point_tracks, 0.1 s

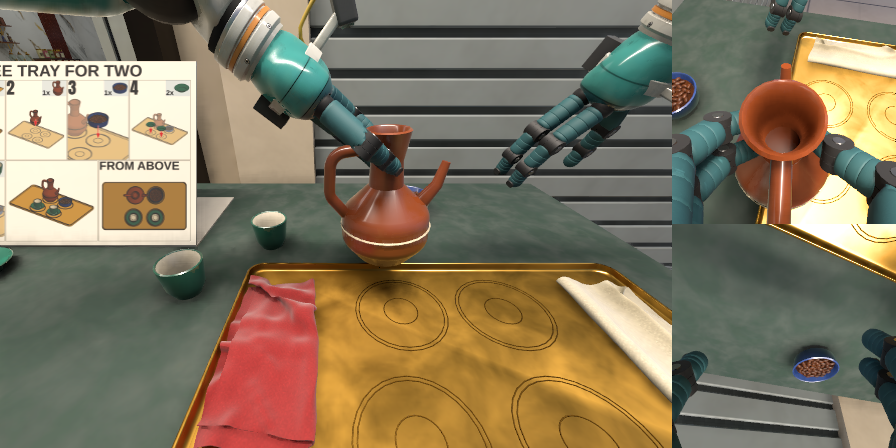R 277 -80 366, -17 59 79, -91 21 -36, 112, tips 0 -66 146, 12 64 147, -12 64 147. L 50 -72 300, 76 49 43, 15 50 -85, 30, tips 0 23 144, 12 -25 146, -12 -23 146. Base. Head 0 30. Camera 260, 0 -87 -50
0: (638.7, 68.6, 0.272)
1: (574.5, 156.1, 0.390)
2: (510.5, 169.3, 0.342)
3: (0.000, -0.066, 0.146)
4: (0.012, 0.064, 0.147)
5: (-0.012, 0.064, 0.147)
10: (289.6, 76.0, 0.248)
11: (388.9, 163.2, 0.278)
12: (375.1, 149.6, 0.321)
13: (0.000, 0.023, 0.144)
14: (0.012, -0.025, 0.146)
15: (-0.012, -0.023, 0.146)
base: (0.000, 0.000, 0.000)
head: (-0.001, 0.521)

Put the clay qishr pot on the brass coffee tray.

0: (638.9, 68.5, 0.272)
1: (574.6, 156.1, 0.390)
2: (510.6, 169.3, 0.342)
3: (0.000, -0.065, 0.146)
10: (299.1, 81.1, 0.233)
11: (401.6, 173.2, 0.262)
12: (392.4, 161.8, 0.292)
13: (0.000, 0.001, 0.135)
14: (0.012, -0.005, 0.140)
15: (-0.012, -0.007, 0.140)
head: (0.000, 0.520)
